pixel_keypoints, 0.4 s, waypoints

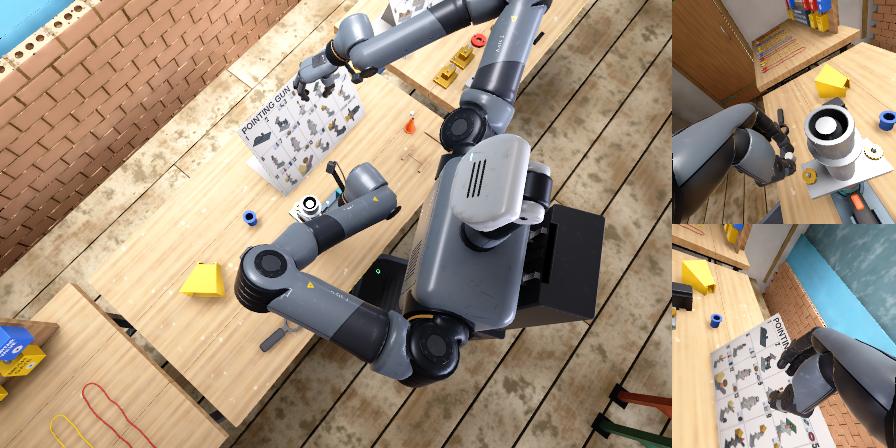R -55 -353 1121, 0 29 96, -100 7 -2, 33, tips 17 22 123, 26 72 125, 6 72 124, -13 40 67. L -27 14 1093, -11 17 98, 56 -80 20, 1, tips 16 -33 123, 24 -56 125, 6 -45 64, -14 -43 56. Base. Camera 1302, 0 -29 -96

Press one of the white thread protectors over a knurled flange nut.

R477261499487304500470306500t500500500i500499500m500500500r500500500 L491489506491498505488502508t503489497i499510496m500500500r500500500 B500500500
